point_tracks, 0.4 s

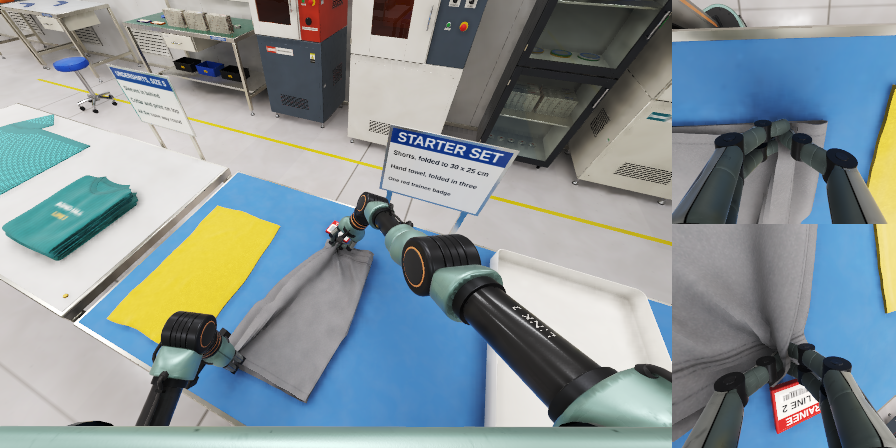R 4 73 879, -41 52 75, -73 -68 7, 0, tips 0 -6 146, 12 5 147, -12 5 148. L -274 353 656, 0 64 77, -88 -36 30, 0, tips 0 3 142, 12 -2 143, -12 -7 145. Base. Head 0 50. Camera 756, 0 -64 -77
0: (352.3, 226.3, 0.790)
1: (338.4, 245.8, 0.879)
2: (334.2, 241.9, 0.880)
3: (0.000, -0.006, 0.146)
4: (0.012, 0.005, 0.147)
5: (-0.012, 0.005, 0.148)
10: (212.3, 346.6, 0.564)
11: (226.8, 356.8, 0.659)
12: (232.7, 360.8, 0.653)
13: (0.000, 0.003, 0.142)
14: (0.012, -0.002, 0.143)
15: (-0.012, -0.007, 0.145)
base: (0.000, 0.000, 0.000)
head: (0.001, 0.874)

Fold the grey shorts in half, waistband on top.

0: (351.8, 226.1, 0.789)
1: (337.9, 245.6, 0.878)
2: (333.7, 241.7, 0.879)
3: (0.000, 0.015, 0.134)
4: (0.012, -0.010, 0.139)
5: (-0.012, -0.012, 0.139)
10: (211.0, 345.8, 0.568)
11: (227.1, 357.0, 0.662)
12: (232.7, 361.0, 0.655)
13: (0.000, -0.008, 0.136)
14: (0.012, 0.005, 0.140)
15: (-0.012, 0.006, 0.139)
